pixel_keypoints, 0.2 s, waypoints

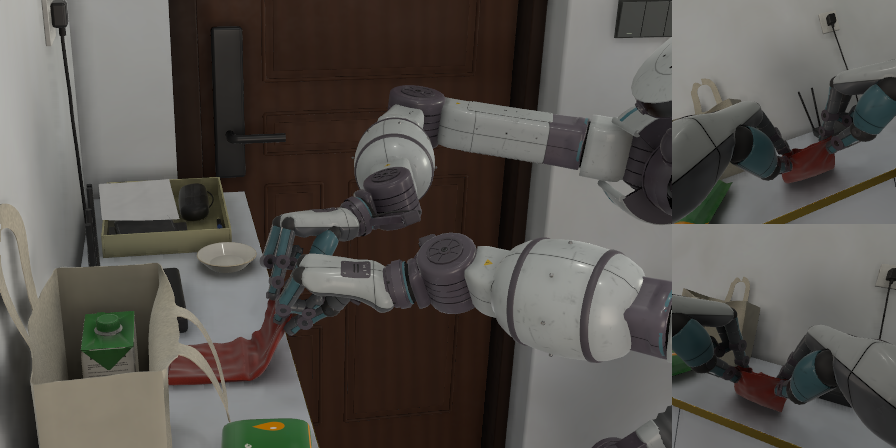R -87 100 1436, -42 88 -19, -81 -47 -35, 0, tips 22 47 154, 27 66 156, 9 56 78. L -68 137 1351, -58 63 52, 81 47 35, 0, tips 21 -48 154, 29 -66 156, 9 -56 78. Camera 1679, 1 -93 -37

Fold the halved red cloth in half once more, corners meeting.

R405474481402593489389590491t501521493i501480492m500499501 L419545480410638489394635490t502480493i498521492m500500500
